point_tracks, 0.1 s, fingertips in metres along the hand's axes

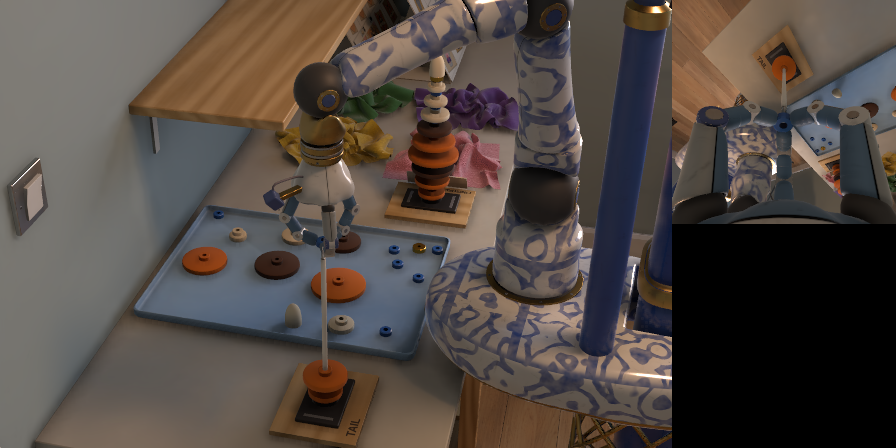R -18 33 1574, 1 85 53, -20 -52 83, 16, tips 0 -16 131, 14 8 131, -13 8 131. Base. Camera 1184, -1 -84 -54
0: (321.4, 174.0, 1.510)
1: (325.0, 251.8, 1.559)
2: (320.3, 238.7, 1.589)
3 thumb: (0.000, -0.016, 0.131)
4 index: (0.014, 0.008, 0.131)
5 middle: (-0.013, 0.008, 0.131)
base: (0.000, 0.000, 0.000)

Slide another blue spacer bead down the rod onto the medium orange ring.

0: (321.5, 177.9, 1.513)
1: (324.1, 252.7, 1.569)
2: (321.3, 244.9, 1.586)
3 thumb: (0.000, -0.010, 0.128)
4 index: (0.005, 0.003, 0.125)
5 middle: (-0.005, 0.003, 0.125)
